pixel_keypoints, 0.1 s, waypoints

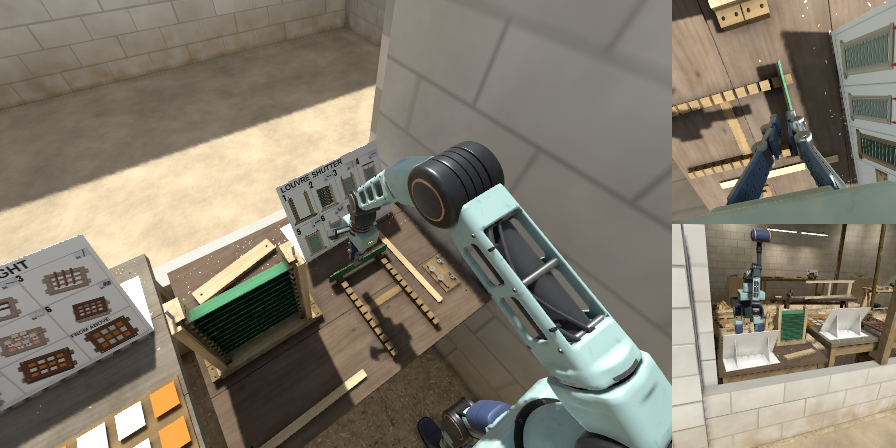R 62 108 961, -3 59 80, -55 -68 48, 12. Base. Camera 948, 1 -61 -79

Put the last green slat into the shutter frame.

R522515539522552534516541534 B500500500
